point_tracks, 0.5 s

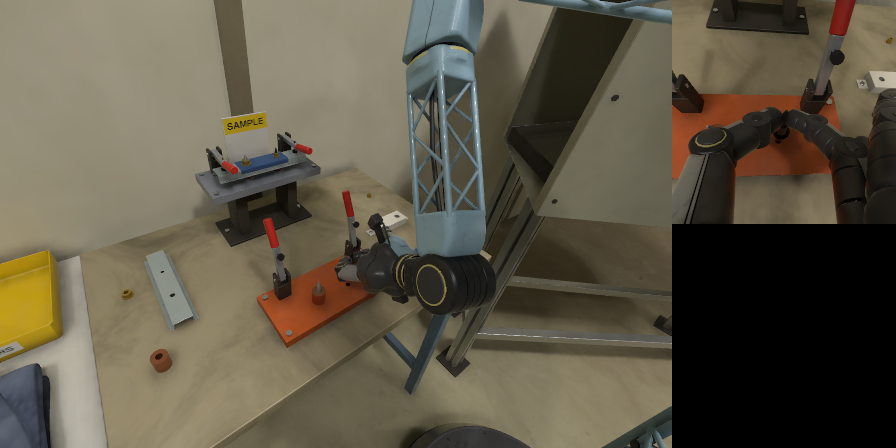R 37 78 678, -45 -1 89, 84 -34 42, 1, tips 0 -13 175, 30 103 173, 0 11 177, -30 95 176. Base. Camera 583, 5 -79 -62
0: (384.8, 265.9, 0.571)
1: (348.3, 260.6, 0.674)
2: (356.1, 257.0, 0.682)
3: (0.000, -0.013, 0.175)
4: (0.030, 0.103, 0.173)
5: (0.000, 0.011, 0.177)
6: (-0.030, 0.095, 0.176)
base: (0.000, 0.000, 0.000)

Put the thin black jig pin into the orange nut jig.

0: (383.9, 270.5, 0.578)
1: (347.8, 264.9, 0.681)
2: (355.3, 261.4, 0.690)
3: (0.000, -0.003, 0.171)
4: (0.030, 0.108, 0.170)
5: (0.000, -0.006, 0.170)
